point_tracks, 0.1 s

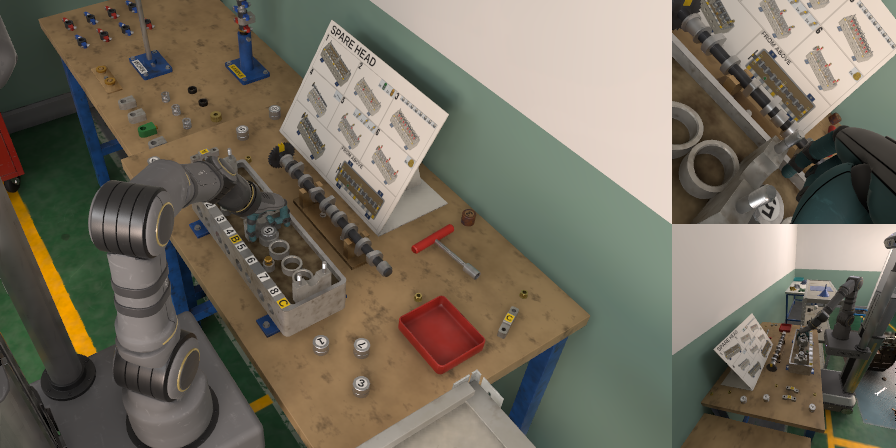R -127 10 1367, -2 70 72, 84 -38 39, 42, tips 12 2 105, 13 77 106, 6 36 62. Base. Camera 1101, 2 -70 -72
0: (265.9, 182.1, 1.281)
1: (255.0, 234.3, 1.355)
2: (283.2, 222.1, 1.379)
3: (0.012, 0.002, 0.105)
4: (0.013, 0.077, 0.106)
5: (0.006, 0.036, 0.062)
base: (0.000, 0.000, 0.000)

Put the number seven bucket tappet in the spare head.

0: (265.9, 176.3, 1.268)
1: (255.0, 229.4, 1.342)
2: (283.3, 217.1, 1.366)
4: (0.012, 0.076, 0.106)
